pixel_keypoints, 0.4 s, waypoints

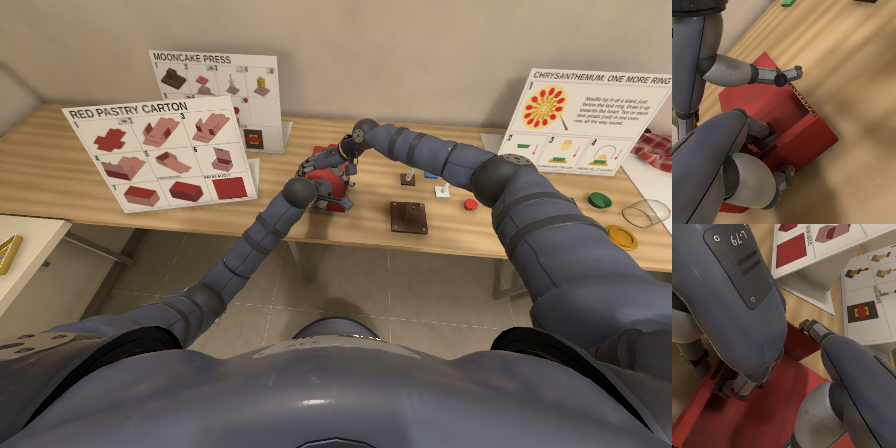R -30 -134 730, 0 49 87, -98 -19 10, 96, tips 14 -37 106, 26 140 100, 4 146 109, -17 142 101, -31 124 85. L -37 -54 703, 0 50 87, -26 84 -48, 3, tips 15 -48 120, 20 -66 124, 4 -65 124, -13 -65 121, -28 -66 109. Base. Camera 614, 0 -50 -87

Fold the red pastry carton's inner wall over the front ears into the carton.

R499384456509435476474419448t500500500i499500499m500500497r501501498l500501498 L485436504487475507488471500t505480490i500517494m500510497r500501500l500501500
